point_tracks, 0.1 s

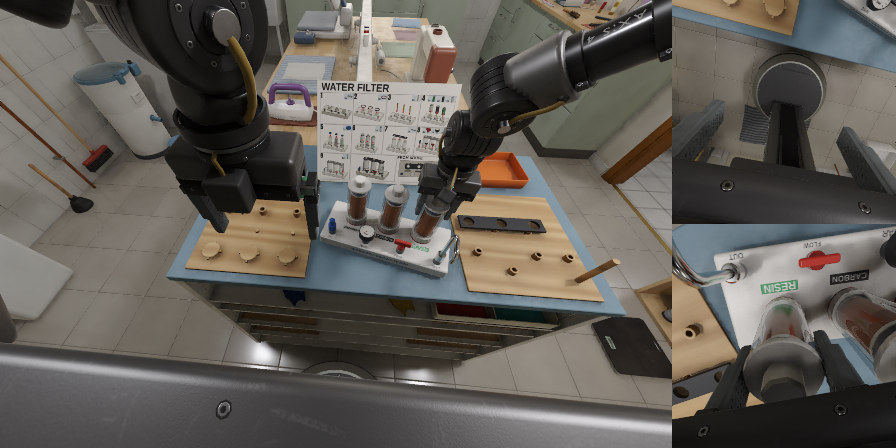R 232 -30 578, 0 60 80, -97 -19 14, 57. L -88 1 306, 0 60 80, 100 7 -5, 110. Camera 1466, 0 -59 -80
0: (451.5, 172.3, 0.482)
1: (448.5, 213.6, 0.573)
2: (415.6, 207.7, 0.584)
10: (233.6, 141.9, 0.210)
11: (316.3, 227.4, 0.303)
12: (215.6, 220.4, 0.310)

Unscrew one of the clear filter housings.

0: (450.9, 172.6, 0.478)
1: (446.2, 213.5, 0.570)
2: (417.3, 208.4, 0.579)
10: (231.8, 142.7, 0.208)
11: (315.6, 228.3, 0.301)
12: (214.5, 221.3, 0.308)
